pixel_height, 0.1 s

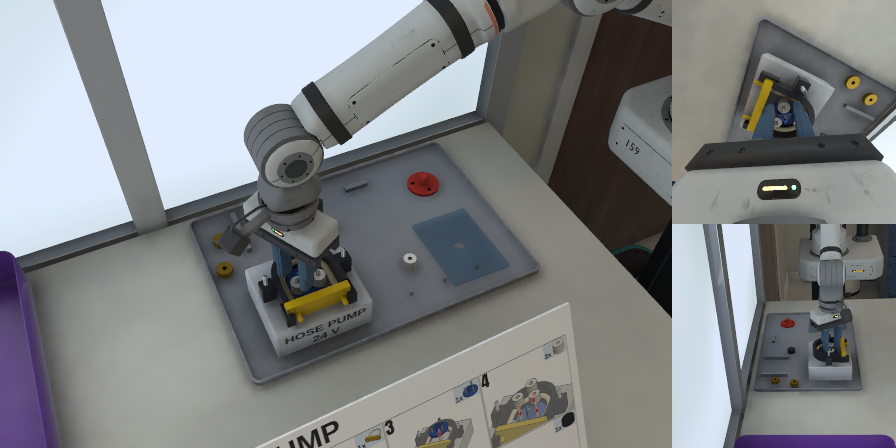R -62 700 528, 0 100 0, -81 0 59, 26. Camera 794, -1 75 66, 100 1 0

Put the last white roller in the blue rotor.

R301256124500496500504
